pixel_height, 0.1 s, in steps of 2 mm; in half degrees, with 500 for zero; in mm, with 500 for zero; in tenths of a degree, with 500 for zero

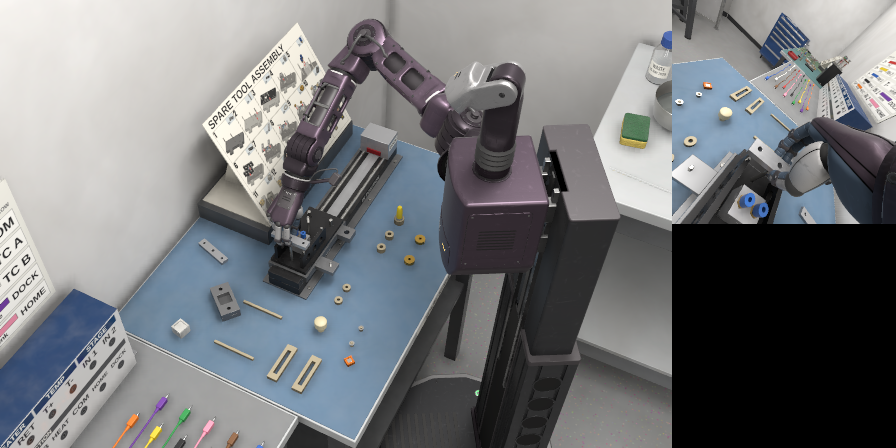R -122 1393 1181, -1 100 -2, -48 -2 -87, 15, tips 13 26 104, 20 53 105, 5 54 105, -9 35 48, -18 35 43. Base. Camera 2391, -1 75 66, 100 2 0

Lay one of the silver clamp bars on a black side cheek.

R290237496500500500486t502517494i499491497m499492496r500500500l500500500 B500500500
